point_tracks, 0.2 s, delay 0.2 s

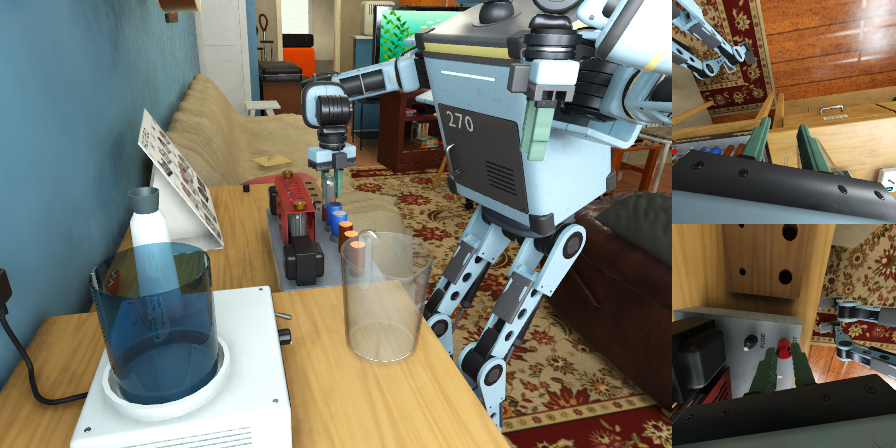R -10 -76 1161, -1 92 40, 85 -20 49, 21. L 281 -109 660, -1 92 40, -15 39 -91, 38. Base. Camera 496, 1 -92 -40
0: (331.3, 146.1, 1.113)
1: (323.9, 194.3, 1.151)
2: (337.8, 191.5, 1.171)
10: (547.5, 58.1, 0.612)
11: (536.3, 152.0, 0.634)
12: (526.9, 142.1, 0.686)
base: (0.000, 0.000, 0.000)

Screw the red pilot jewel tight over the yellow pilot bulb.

0: (331.3, 146.2, 1.113)
1: (321.3, 194.9, 1.148)
2: (340.3, 191.1, 1.175)
